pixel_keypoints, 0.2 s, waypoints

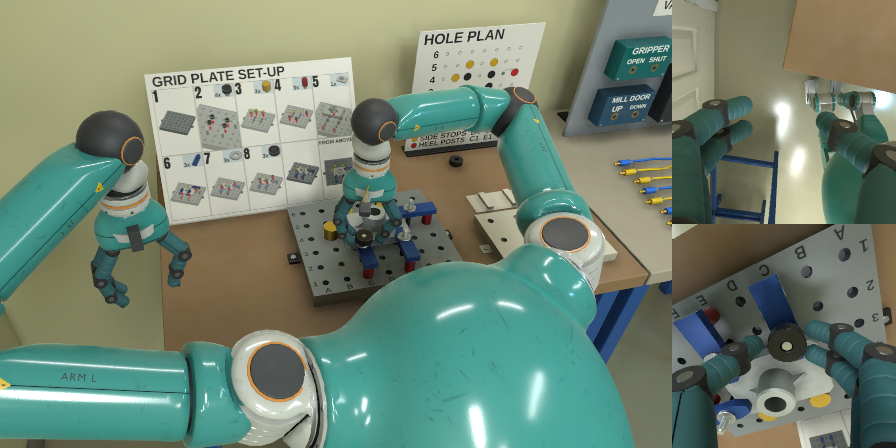R 53 19 1048, -3 75 66, -99 -8 6, 35, tips 0 -26 145, 12 26 147, -12 25 146. L -264 85 810, -4 76 65, 92 -24 32, 54, tips 0 36 145, 12 -34 146, -12 -35 146. Base. Camera 787, 3 -76 -65

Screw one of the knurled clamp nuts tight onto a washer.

R532435500541516500514512499t500504500i500496500m500496500 L295491501340578501283601499t500501500i500500500m500499500 B500500500
